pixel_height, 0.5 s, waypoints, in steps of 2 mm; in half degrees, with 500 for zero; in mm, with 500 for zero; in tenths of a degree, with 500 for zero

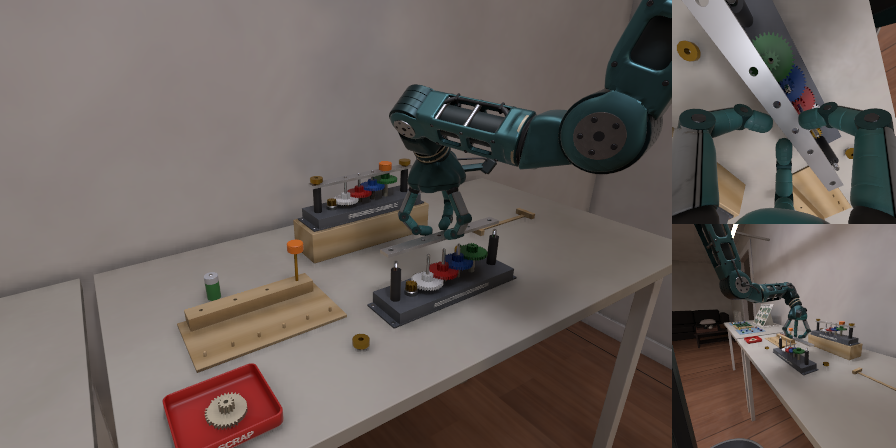R 179 350 734, 10 99 -9, -53 -2 -85, 28, tips 0 -22 134, 22 13 137, -17 10 134. Base. Camera 1257, -1 40 92, 100 3 0

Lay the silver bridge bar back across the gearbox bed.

R444239453500500500485t500501499i491495495m504498498 B500500500
